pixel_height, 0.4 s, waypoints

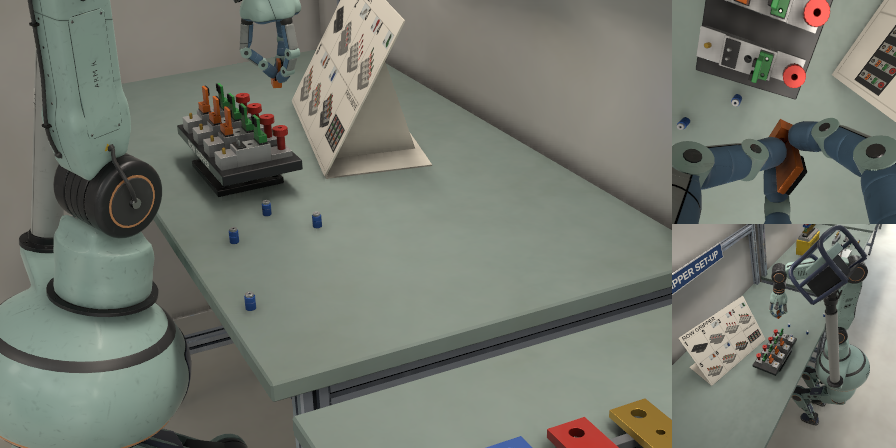R -124 508 1638, 2 100 2, 98 -3 19, 11, tips 0 -7 141, 16 3 145, -17 4 145. Base. Camera 724, -3 43 90, 100 6 0

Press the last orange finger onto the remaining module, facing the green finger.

R251075211500485500489t500501500i483498492m516497492
